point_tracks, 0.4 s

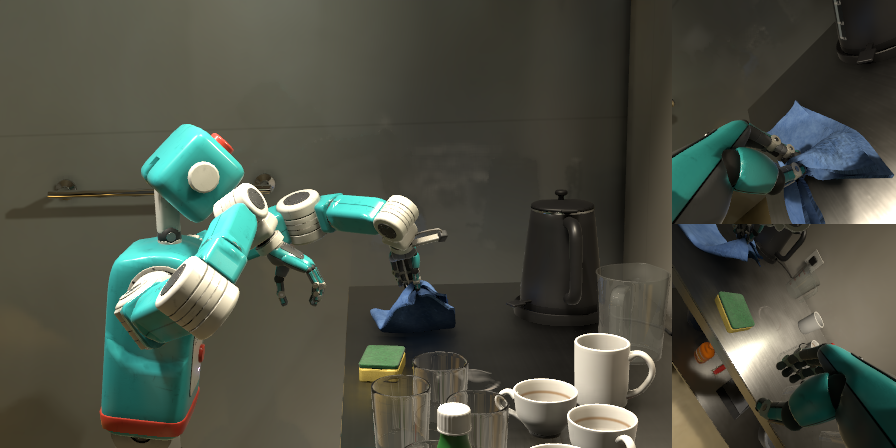R -56 112 1395, 3 98 21, 99 -6 14, 31, tips 10 10 82, 13 51 83, 3 51 83, -8 52 80, -18 53 72. L 144 107 1675, 24 95 20, 1 21 -98, 1, tips 10 -21 82, 15 -32 82, 3 -32 83, -8 -28 81, -18 -30 72. Camera 564, -3 -98 -21
0: (294.6, 219.2, 1.370)
1: (280.4, 299.4, 1.391)
2: (314.7, 297.0, 1.398)
3: (0.010, 0.010, 0.082)
4: (0.013, 0.051, 0.083)
5: (0.003, 0.051, 0.083)
6: (-0.008, 0.052, 0.080)
7: (-0.018, 0.053, 0.072)
10: (400.2, 219.0, 1.651)
11: (416.1, 284.5, 1.665)
12: (415.0, 281.3, 1.686)
13: (0.010, -0.021, 0.082)
14: (0.015, -0.032, 0.082)
15: (0.003, -0.032, 0.083)
16: (-0.008, -0.028, 0.081)
17: (-0.018, -0.030, 0.072)

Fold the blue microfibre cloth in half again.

0: (294.5, 219.2, 1.370)
1: (280.3, 299.4, 1.391)
2: (314.6, 297.0, 1.398)
4: (0.014, 0.052, 0.083)
5: (0.003, 0.052, 0.082)
7: (-0.019, 0.052, 0.073)
10: (400.7, 219.3, 1.651)
11: (416.6, 284.6, 1.665)
12: (415.6, 281.6, 1.685)
13: (0.011, -0.038, 0.076)
14: (0.013, -0.022, 0.077)
15: (0.003, -0.029, 0.081)
16: (-0.008, -0.029, 0.081)
17: (-0.018, -0.031, 0.072)
